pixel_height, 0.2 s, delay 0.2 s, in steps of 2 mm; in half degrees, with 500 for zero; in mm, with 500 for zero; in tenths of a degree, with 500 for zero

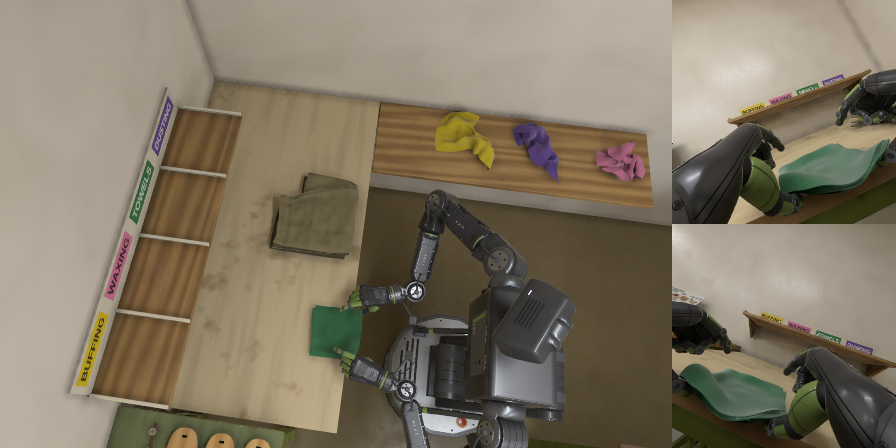R 58 1613 309, -74 59 -31, -64 -76 9, 45, tips 15 6 124, 15 88 126, 7 44 74, -10 40 66, -21 39 59. L 39 1617 181, -64 59 49, 64 77 -9, 45, tips 15 -6 124, 15 -87 125, 6 -44 74, -10 -40 66, -21 -39 60. Base. Camera 2457, 1 93 36, 100 -1 0

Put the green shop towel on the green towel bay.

R350311421500500500494t500504500i500496500m500500499r500500500l500500500 L344351420500500500493t500495500i500505500m500500500r500500500l501500500 B500500500
